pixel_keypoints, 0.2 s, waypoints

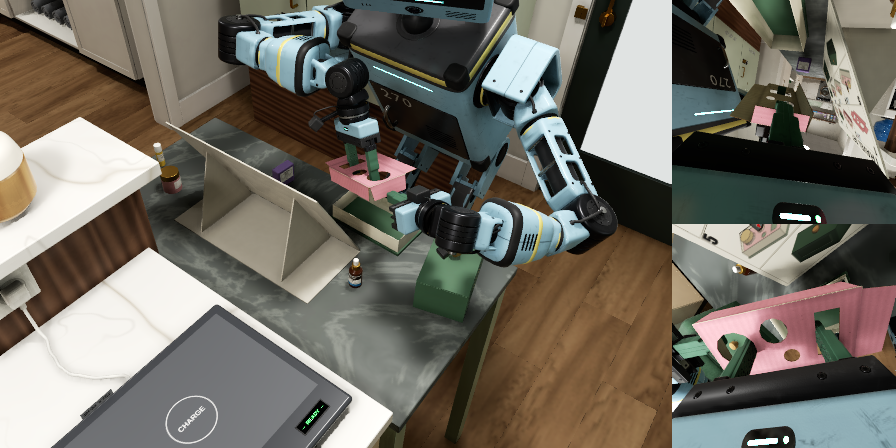R 62 -112 1317, 19 89 40, -46 -28 84, 75. L 118 -54 1235, -46 -31 83, -87 34 -36, 0. Base. Camera 1022, 0 -71 -70

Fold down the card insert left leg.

R518343500537428503518416497 L588483507549460507557455507 B500500500
